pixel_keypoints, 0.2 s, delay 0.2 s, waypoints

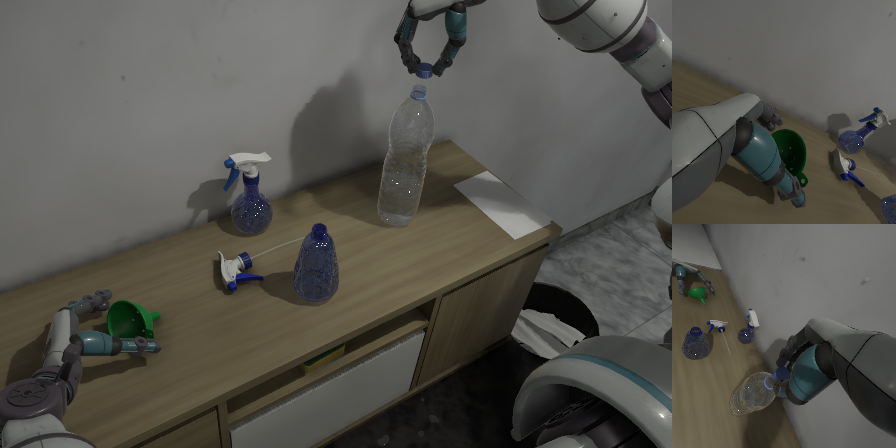R 164 -292 1094, -7 73 68, -95 -25 17, 23, tips 22 36 153, 33 79 154, 9 80 154. L -359 168 1029, 56 -8 82, 74 49 -46, 119, tips 21 13 152, 30 -130 153, 6 -130 155. Camera 889, 7 -73 -68

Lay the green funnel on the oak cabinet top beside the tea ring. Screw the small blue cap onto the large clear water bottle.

R600162500596262501580256499t500509498i499494498m499497499 L213667477t500500500i500500500m500499500
